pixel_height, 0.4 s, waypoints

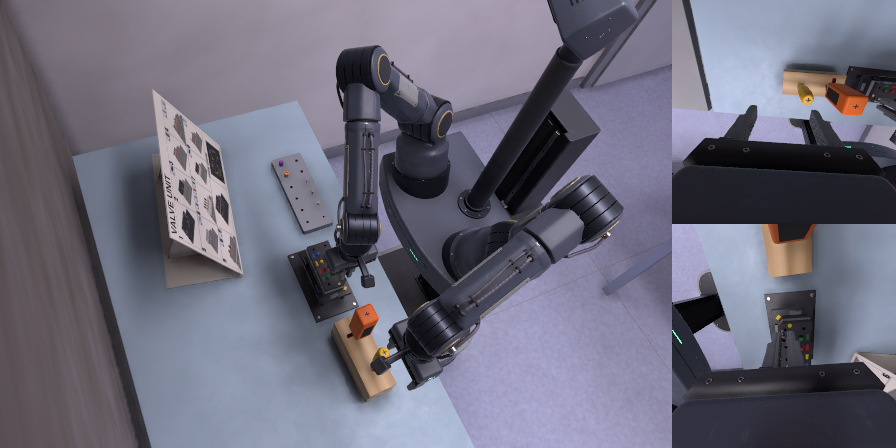R 170 1199 551, 0 100 0, -91 0 -41, 8. L 265 1064 299, 0 100 1, -42 -1 91, 76. Base. Camera 1349, 11 86 49, 99 -12 0

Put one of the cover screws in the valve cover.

R343273146498500504492 L402364285 B500500500
